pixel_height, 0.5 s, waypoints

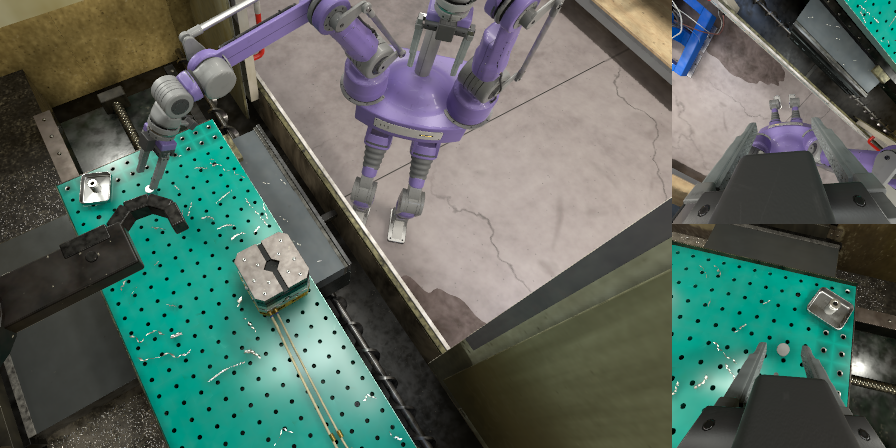R -411 1015 603, -42 84 -35, -65 0 76, 51. L 242 721 717, 0 100 0, -97 0 23, 80. Camera 1096, 5 90 43, 100 -6 0

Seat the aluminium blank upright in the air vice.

R147182056500501500493 L432064375
